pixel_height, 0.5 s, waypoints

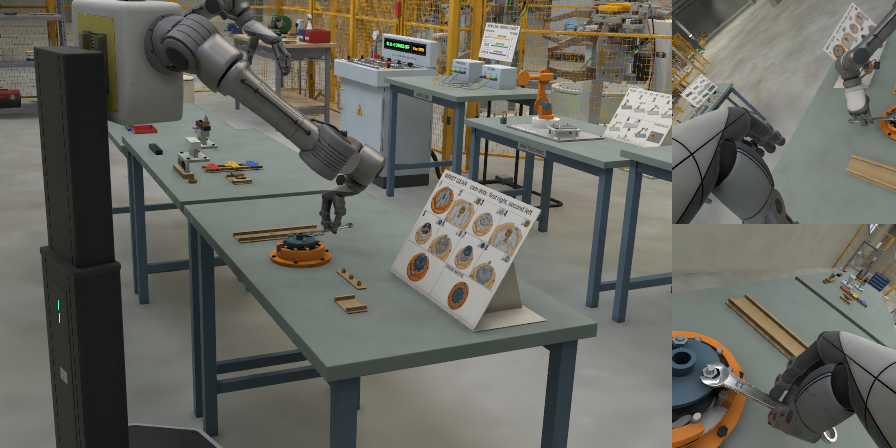R 0 677 2292, -9 100 -4, -59 -3 80, 8, tips 16 38 134, 26 62 136, 7 63 135, -11 47 60. L -208 277 2588, 0 100 0, -98 0 22, 104, tips 9 10 133, 25 -112 135, 6 -113 135, -11 -113 131. Base. Camera 743, 0 28 96, 100 -2 0

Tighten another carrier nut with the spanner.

R339232066501576500492t494520493i498488495m500492496r500499500 L264069467 B500500500
